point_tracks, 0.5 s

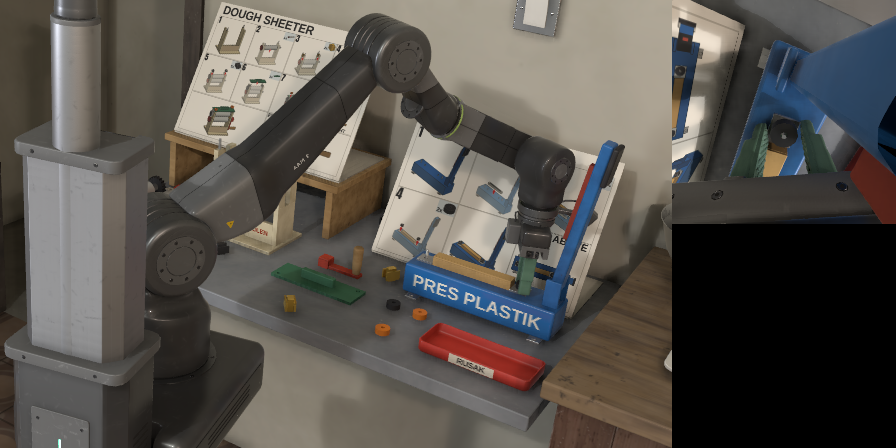R 331 103 1787, -10 91 40, -9 39 -92, 32. Base. Camera 866, 10 -91 -40
0: (534.7, 219.3, 1.738)
1: (521.5, 275.0, 1.810)
2: (523.9, 288.1, 1.763)
base: (0.000, 0.000, 0.000)

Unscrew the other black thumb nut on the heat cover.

0: (534.8, 219.4, 1.738)
1: (529.8, 280.1, 1.794)
2: (515.3, 282.7, 1.779)
